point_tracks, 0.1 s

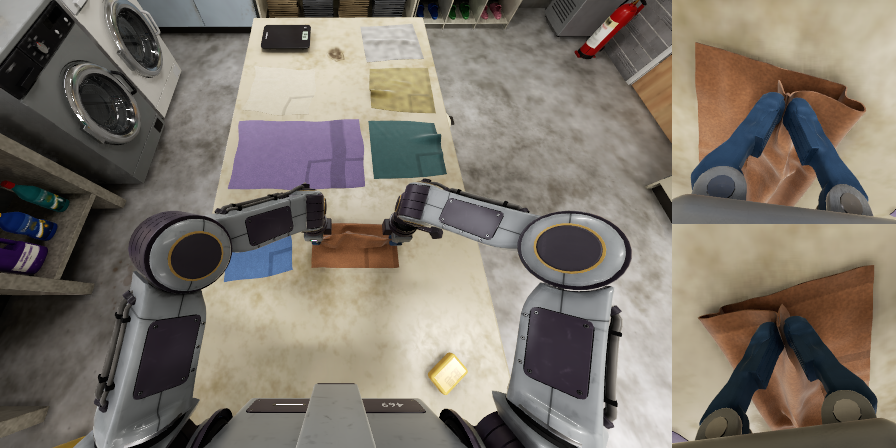R 167 44 647, 0 45 89, -1 89 -45, 2. L -57 42 647, 0 45 89, 0 -89 45, 1. Base. Head 0 69. Camera 1480, 0 -36 -93
0: (404.2, 218.9, 0.540)
1: (392.4, 234.7, 0.652)
2: (393.2, 241.7, 0.642)
10: (311.6, 218.1, 0.540)
11: (315.5, 234.3, 0.652)
12: (315.2, 241.1, 0.642)
base: (0.000, 0.000, 0.000)
head: (0.002, 1.200)

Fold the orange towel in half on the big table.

0: (403.4, 218.8, 0.546)
1: (392.3, 238.8, 0.653)
2: (393.2, 244.9, 0.642)
10: (311.9, 218.4, 0.546)
11: (315.6, 238.3, 0.653)
12: (315.2, 244.5, 0.642)
